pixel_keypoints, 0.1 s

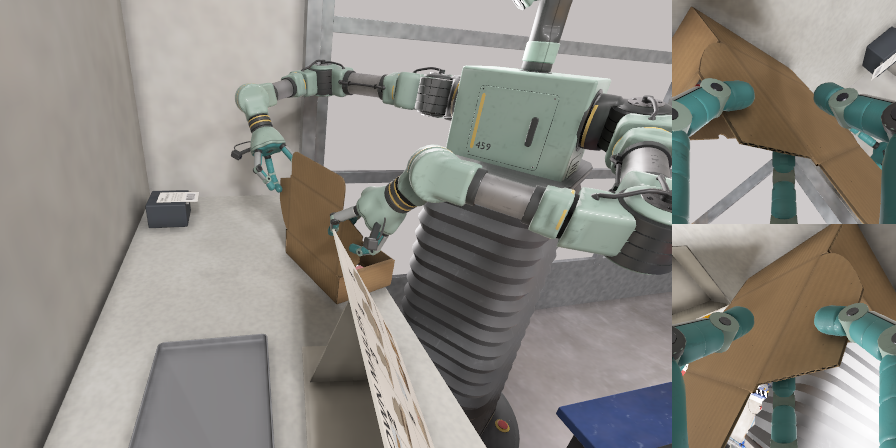R -144 -104 964, 33 94 -5, 61 -17 77, 47, tips 0 -31 146, 28 16 147, -27 16 147. L 22 17 748, -55 41 73, -83 -16 -54, 47, tips 0 31 146, 28 -15 147, -27 -16 147. Base. Camera 549, 8 -89 -44

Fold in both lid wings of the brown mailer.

R434377509437443517457437497t500500500i500500500m500500500 L540470497497518511527508511i500499500m500500500 B500500500
